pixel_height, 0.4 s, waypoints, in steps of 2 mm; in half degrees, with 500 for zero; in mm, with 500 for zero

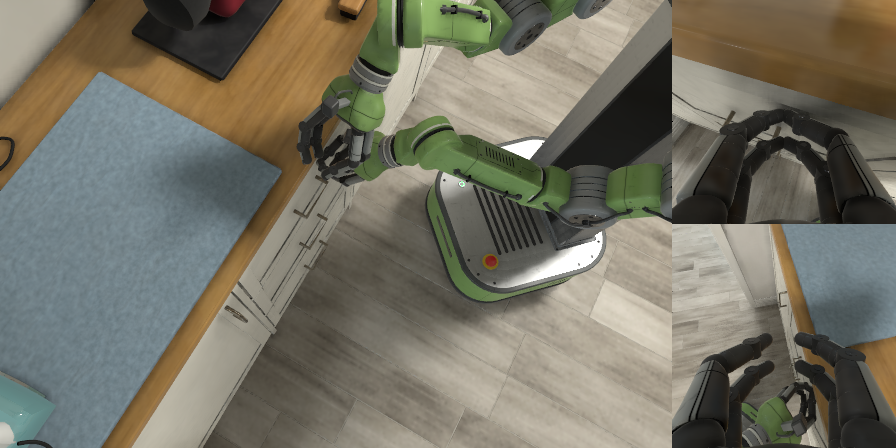R -12 777 354, -42 77 -49, -76 0 65, 24, tips 18 -20 146, 18 20 146, -18 20 146, -18 -20 147. L -5 989 447, -73 67 15, 20 0 98, 0, tips 18 4 145, 18 -5 146, -18 -5 146, -18 5 146. Camera 1760, 1 95 31, 100 -1 0

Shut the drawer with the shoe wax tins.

R323160492500500500501t500500500i500500500m500500500r500499500 L326162386500500500500t500475484i500538473m500537473r500463473
